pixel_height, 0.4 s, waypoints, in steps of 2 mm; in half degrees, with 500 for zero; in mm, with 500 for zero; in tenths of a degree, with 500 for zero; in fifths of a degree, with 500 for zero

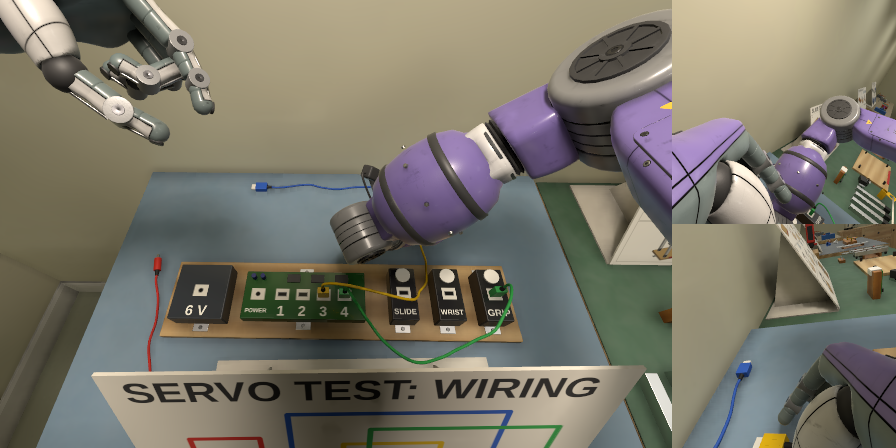R 161 493 328, 12 73 67, 99 0 -17, 14, tips 15 26 124, 15 68 126, 6 44 74, -10 40 66. L -113 142 179, 63 57 -53, -64 0 -77, 11, tips 15 -28 125, 16 -65 126, 6 -44 74, -10 -40 66. Base. Head 0 59. Camera 1340, 0 86 52, 100 0 0

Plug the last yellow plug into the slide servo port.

R416214416500500500499t500500500i500500500m500500500r500500499 L173109599500500500499t500500500i500501499m500500500r500500500 B500500500
